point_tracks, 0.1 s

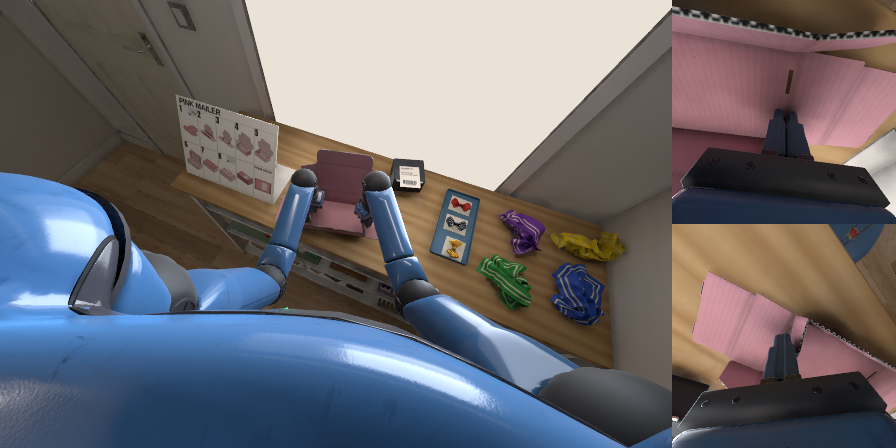R 112 -4 873, 0 47 88, -87 44 -24, 0. L -87 -62 946, 3 30 95, -98 -19 9, 7. Camera 824, 0 -47 -88
0: (370.8, 203.7, 0.768)
1: (368.7, 220.7, 0.876)
2: (364.1, 223.1, 0.871)
10: (308.0, 194.3, 0.831)
11: (309.0, 206.3, 0.947)
12: (315.7, 207.6, 0.945)

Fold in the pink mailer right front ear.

0: (369.1, 203.8, 0.769)
1: (367.1, 220.6, 0.877)
2: (362.8, 223.5, 0.872)
10: (308.3, 195.4, 0.837)
11: (309.4, 207.4, 0.952)
12: (316.0, 208.6, 0.950)
